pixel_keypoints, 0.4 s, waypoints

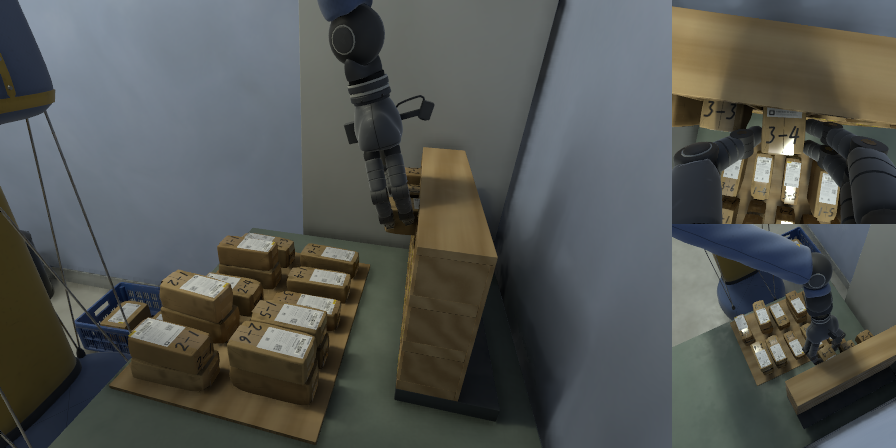R 103 -30 604, 28 87 41, -15 46 -87, 50, tips 0 -37 176, 15 35 178, -15 35 178. Base. Camera 503, 2 -88 -47

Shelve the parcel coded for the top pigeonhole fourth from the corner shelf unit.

R543369500560458504560486496t500497500i500502500m500503500 B500500500
